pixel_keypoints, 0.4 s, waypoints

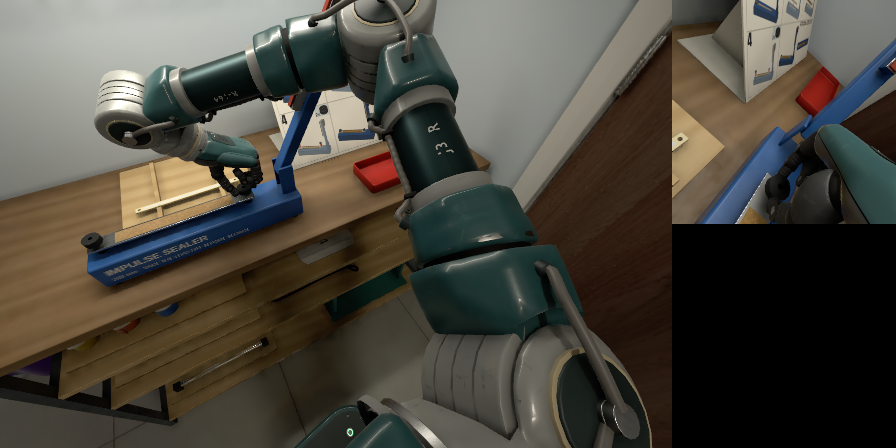R -185 -75 544, 0 64 77, 80 -46 39, 11, tips 14 28 124, 15 66 125, 7 43 73, -10 40 66, -21 39 59. Base. Camera 470, 0 -64 -77

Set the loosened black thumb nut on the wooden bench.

R390362499407447498409438499t502516495i503483495m500500496r500500496l501501495 B500500500
